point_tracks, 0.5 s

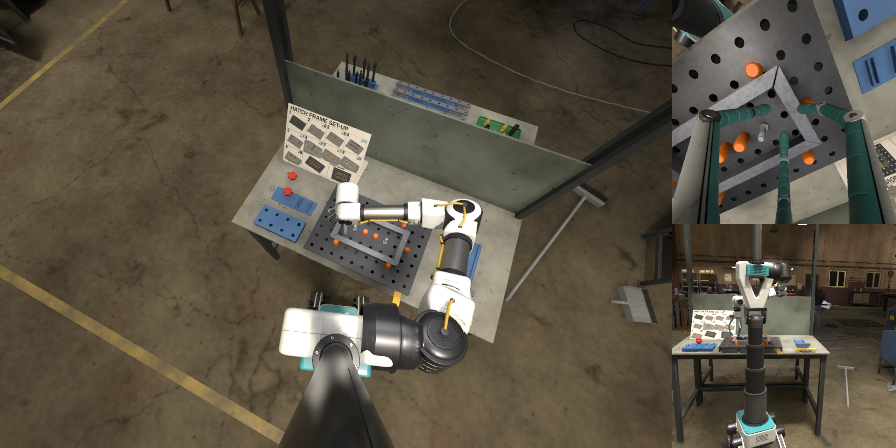R 31 -4 1197, -3 33 94, -9 -94 32, 46, tips 0 -29 200, 26 15 199, -26 15 199. Base. Camera 2041, 0 -36 -93
0: (343.4, 212.4, 1.083)
1: (342.6, 229.1, 1.186)
2: (341.1, 215.3, 1.207)
3: (0.000, -0.029, 0.200)
4: (0.026, 0.015, 0.199)
5: (-0.026, 0.015, 0.199)
base: (0.000, 0.000, 0.000)

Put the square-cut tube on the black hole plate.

0: (372.5, 219.3, 1.047)
1: (367.8, 236.4, 1.148)
2: (367.1, 221.1, 1.171)
3: (0.000, -0.030, 0.200)
4: (0.027, 0.016, 0.199)
5: (-0.027, 0.016, 0.199)
